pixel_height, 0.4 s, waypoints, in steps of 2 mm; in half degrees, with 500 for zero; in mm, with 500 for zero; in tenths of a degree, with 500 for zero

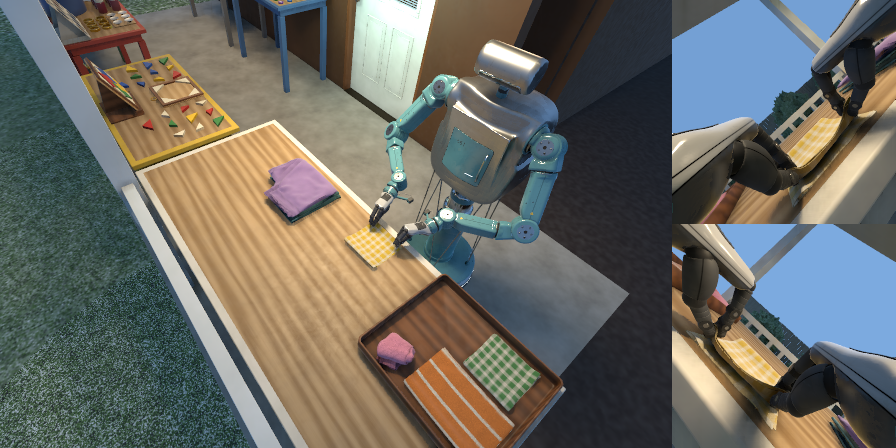R 206 1140 951, -38 79 -48, -48 -61 -63, 0, tips 14 38 125, 19 51 126, 4 48 126. L 292 1139 849, -58 79 -22, 73 62 29, 0, tips 15 -36 125, 20 -48 125, 4 -46 125. Base. Camera 1970, 3 77 64, 100 -4 0

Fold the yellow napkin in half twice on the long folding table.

R373222416t502506497i502498499m500504499 L396242417t501493497i501498500m500494500
